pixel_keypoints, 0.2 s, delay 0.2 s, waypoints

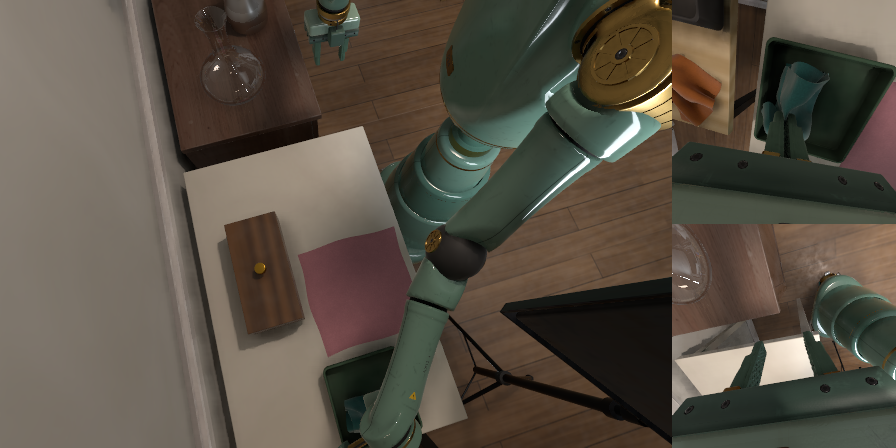R -16 -402 871, -7 30 95, 96 -25 15, 50. L 91 401 736, 4 43 90, -27 -86 43, 4. Base. Camera 1738, 0 -28 -96

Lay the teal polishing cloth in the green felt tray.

R497186500478253500506245501 L541770561537763550540776554 B500500500
